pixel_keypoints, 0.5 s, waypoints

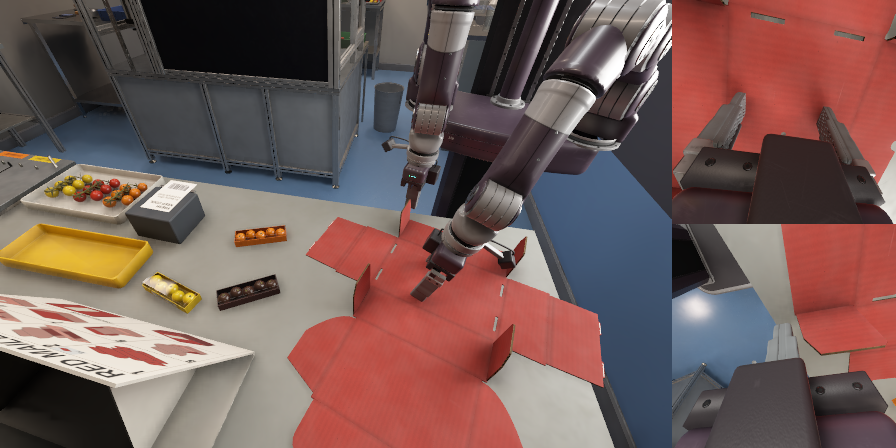R 193 -55 774, 0 73 68, -49 59 -64, 0. L 190 110 634, -23 62 75, 50 -58 64, 90. Base. Camera 527, 0 -74 -68

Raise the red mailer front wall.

R582403461574463465572470465 L617533512596553513580612508 B500500500
